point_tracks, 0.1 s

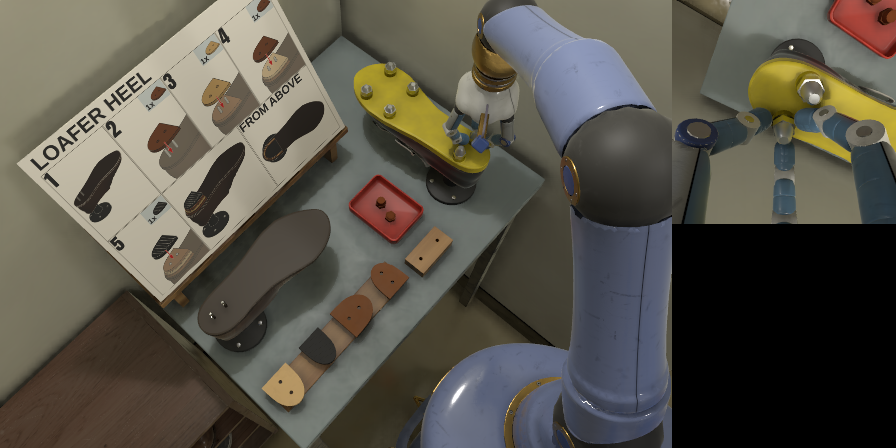R 221 -142 979, 5 40 92, -73 -61 30, 22, tips 0 -20 147, 16 9 146, -17 10 146. Base. Camera 1008, -5 -40 -92
0: (488.5, 87.3, 0.869)
1: (485.7, 140.6, 0.973)
2: (464.2, 125.3, 0.986)
3: (0.000, -0.020, 0.147)
4: (0.016, 0.009, 0.146)
5: (-0.017, 0.010, 0.146)
base: (0.000, 0.000, 0.000)

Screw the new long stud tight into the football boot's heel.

0: (488.8, 87.7, 0.869)
1: (486.1, 140.7, 0.973)
2: (464.3, 125.7, 0.985)
